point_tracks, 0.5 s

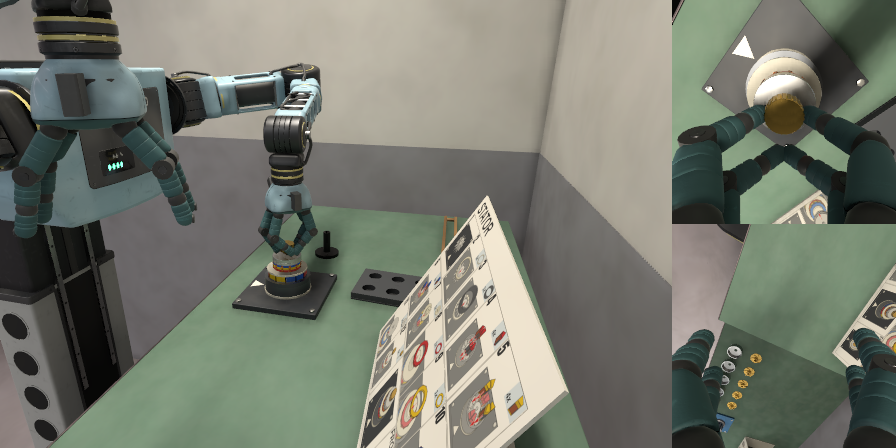R -210 -13 405, 0 94 35, 97 -8 22, 112, tips 19 -66 131, 19 66 131, -19 66 131, -19 -66 131. L -91 47 848, 0 94 35, 88 -16 44, 25, tips 19 20 130, 19 -20 131, -19 -5 126, -19 5 126. Base. Camera 451, 0 -94 -35
0: (85.6, 74.3, 0.363)
1: (31.9, 214.9, 0.390)
2: (184.7, 204.6, 0.420)
3: (0.019, -0.066, 0.131)
4: (0.019, 0.066, 0.131)
5: (-0.019, 0.066, 0.131)
6: (-0.019, -0.066, 0.131)
10: (286.7, 187.9, 0.806)
11: (299.3, 244.8, 0.858)
12: (278.2, 249.0, 0.838)
13: (0.019, 0.020, 0.130)
14: (0.019, -0.020, 0.131)
15: (-0.019, -0.005, 0.126)
16: (-0.019, 0.005, 0.126)
base: (0.000, 0.000, 0.000)

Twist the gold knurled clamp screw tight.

0: (85.2, 74.3, 0.363)
1: (31.4, 214.9, 0.390)
2: (184.3, 204.6, 0.420)
10: (274.6, 186.9, 0.810)
11: (281.5, 248.0, 0.841)
12: (273.2, 243.3, 0.863)
13: (0.019, -0.004, 0.120)
14: (0.019, 0.015, 0.112)
15: (-0.019, 0.012, 0.115)
16: (-0.019, -0.011, 0.115)
